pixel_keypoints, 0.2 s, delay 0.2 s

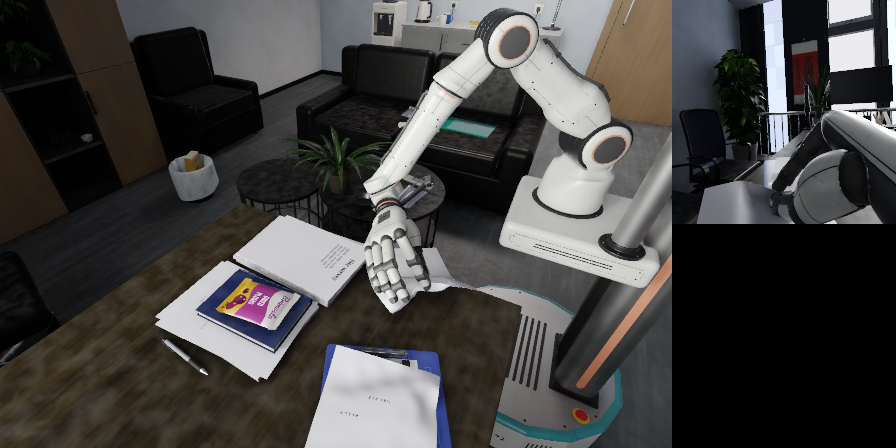R 186 122 758, 43 88 -21, -48 3 -87, 41, tips 19 55 176, 24 72 178, 6 162 176, -19 160 170, -40 153 142. Camera 1416, -1 -80 -60

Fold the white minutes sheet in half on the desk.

R568527442593600469588613486t506536484i507465482m500499500l500500501
